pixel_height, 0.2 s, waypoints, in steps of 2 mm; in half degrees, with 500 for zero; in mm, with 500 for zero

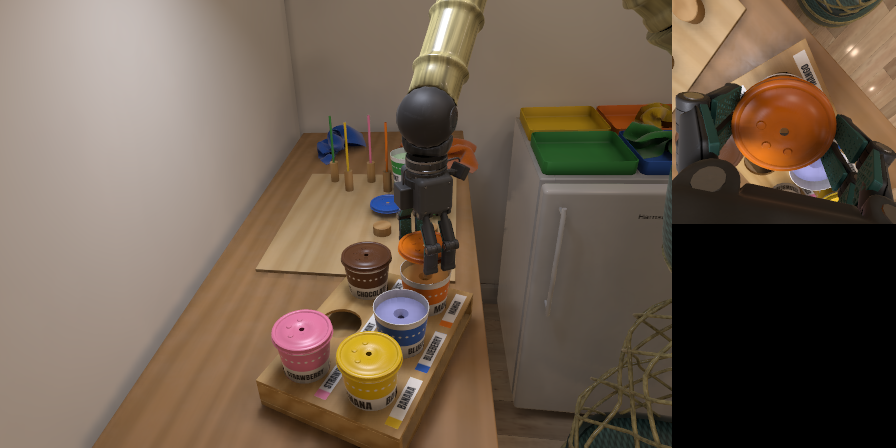R 114 466 710, 0 100 0, 26 0 -96, 93. Camera 1438, -4 49 87, 100 8 0

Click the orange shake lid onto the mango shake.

R424258477500500500490
